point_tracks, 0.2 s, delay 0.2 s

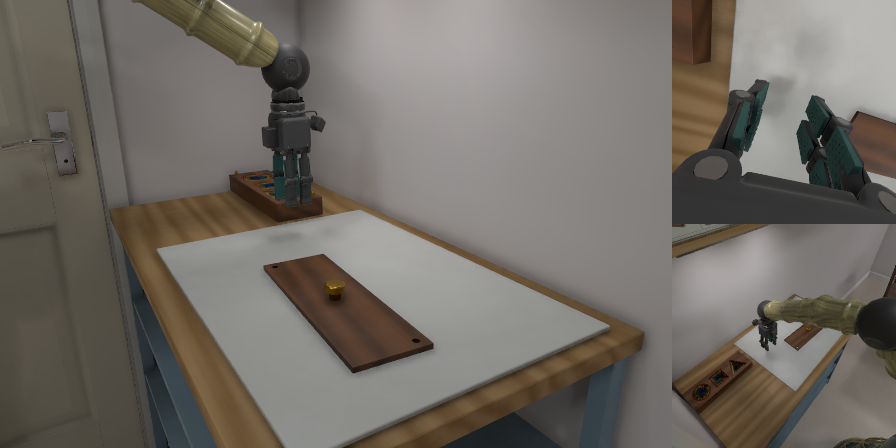R -84 -61 986, 2 94 33, 46 29 -84, 44. Base. Camera 358, -2 -95 -32
0: (288.2, 129.5, 0.946)
1: (285.4, 187.9, 1.013)
2: (298.2, 195.6, 0.960)
base: (0.000, 0.000, 0.000)

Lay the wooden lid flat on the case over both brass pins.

0: (299.6, 136.8, 0.859)
1: (295.6, 200.5, 0.925)
2: (309.8, 209.6, 0.871)
